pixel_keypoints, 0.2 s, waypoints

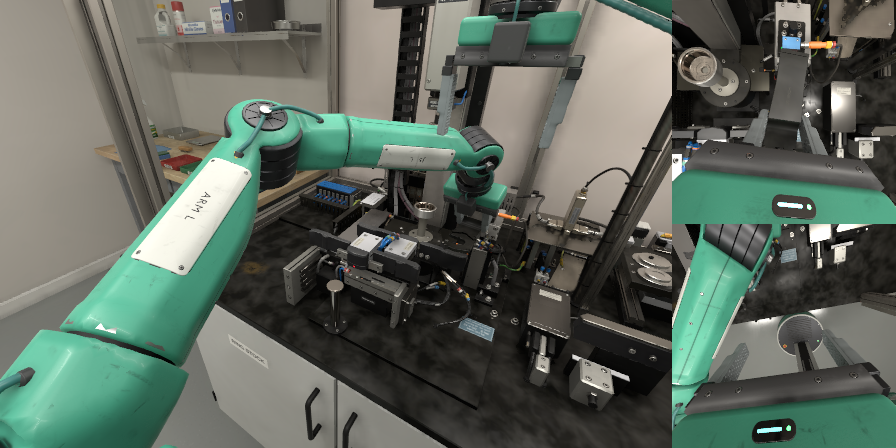R 198 -119 384, 0 87 49, 83 27 -48, 110. L 315 -5 694, 31 60 74, 74 34 -59, 46. Camera 585, 0 -87 -50

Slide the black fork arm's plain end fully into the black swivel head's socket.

R681189497602351498713369498 L637441504647501508624489500
